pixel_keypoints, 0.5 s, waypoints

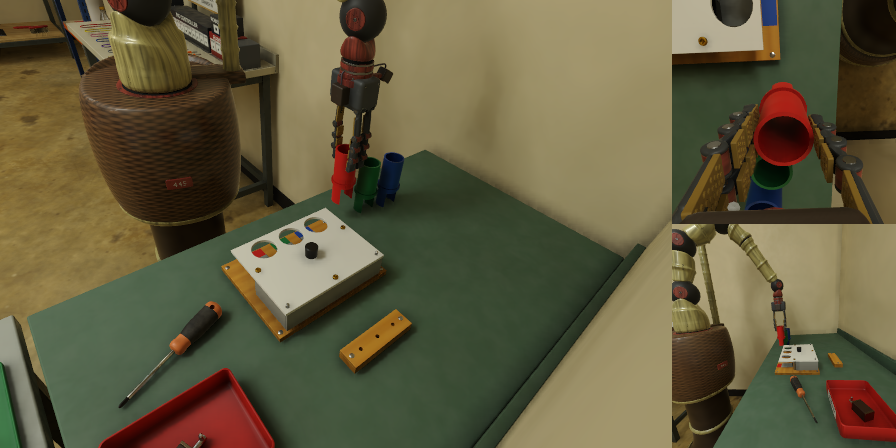R 23 -153 827, -9 76 65, -65 -54 54, 48. Base. Camera 581, 9 -76 -64

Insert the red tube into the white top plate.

R495297387500395400481377397 B500500500
